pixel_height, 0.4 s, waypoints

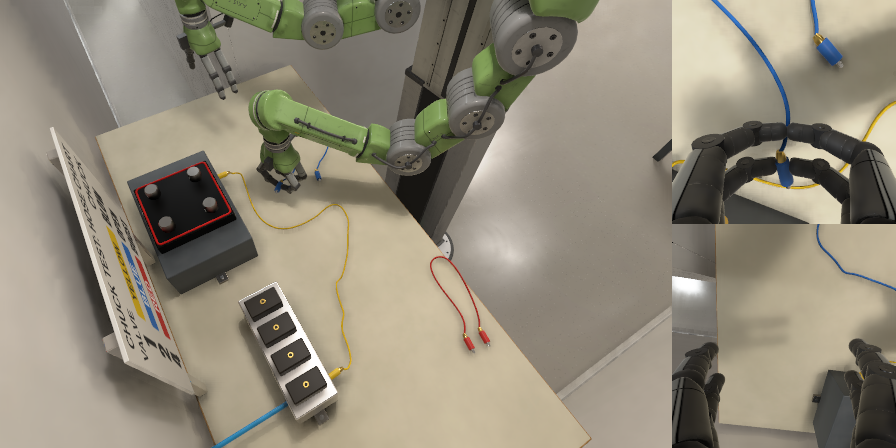R -311 709 860, 0 100 0, 65 0 -76, 126, tips 18 -74 147, 18 74 147, -18 74 147, -18 -74 147. L -123 851 624, 1 100 0, 86 -1 -52, 0, tips 18 9 131, 18 -5 131, -18 -13 130, -18 12 129. Base. Camera 895, 1 86 51, 100 -1 0

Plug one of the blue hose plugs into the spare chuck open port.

R212075186500500500500 L268186043500554500500t500493495i500510493m500509495r500491496 B500500500
